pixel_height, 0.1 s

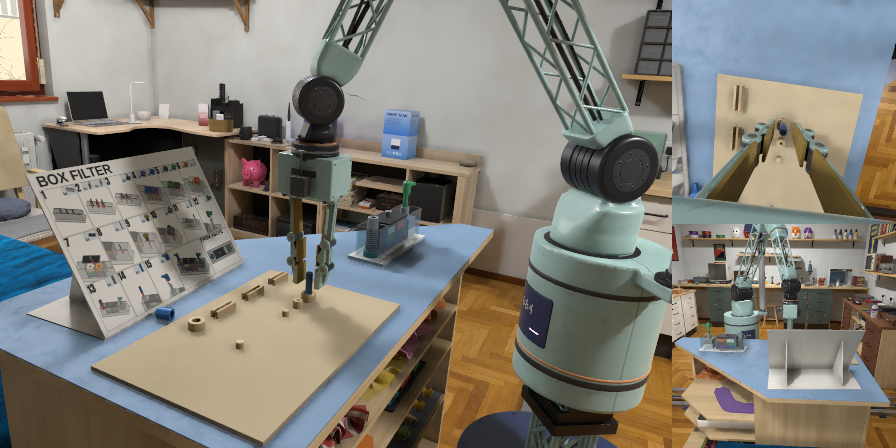R -29 397 967, 0 100 1, 88 0 -47, 37. Base. Camera 465, 2 29 96, 100 -6 0

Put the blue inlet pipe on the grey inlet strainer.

R309272068500500500463 B500500500
